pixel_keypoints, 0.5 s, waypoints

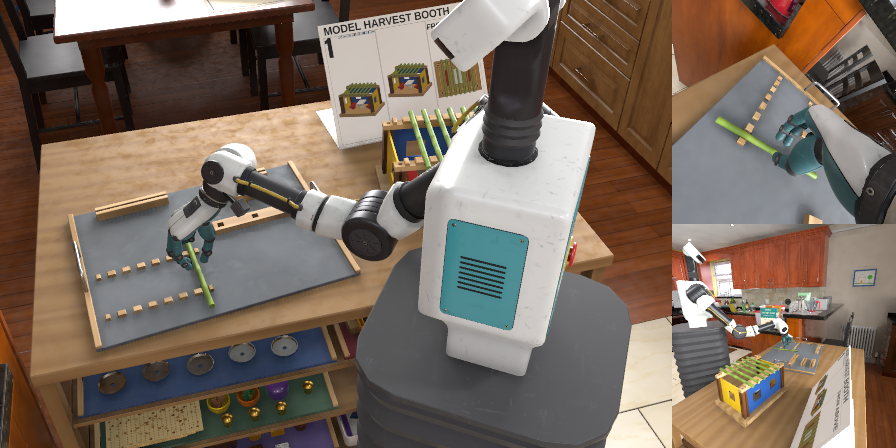R -282 71 1535, 2 77 64, -93 25 -27, 17, tips 15 31 124, 24 63 125, 6 63 126, -10 40 66, -21 39 60. Base. Camera 1076, -2 -77 -64

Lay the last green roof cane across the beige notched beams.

R353494511t500500500i500500500m500500500r500500499l500500500 B500500500
